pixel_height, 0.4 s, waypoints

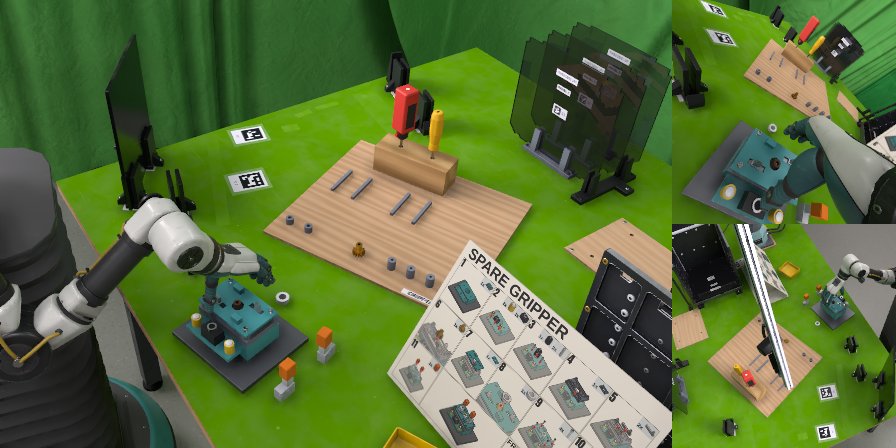R -156 959 912, 0 100 0, 67 0 74, 96, tips 15 -9 124, 21 103 125, 4 103 126, -13 104 121, -28 103 103. Base. Camera 1088, 2 66 75, 100 -3 0

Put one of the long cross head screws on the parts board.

R230296104500500500499t500500500i500500500m500500500r500500500l500500500 B500500500
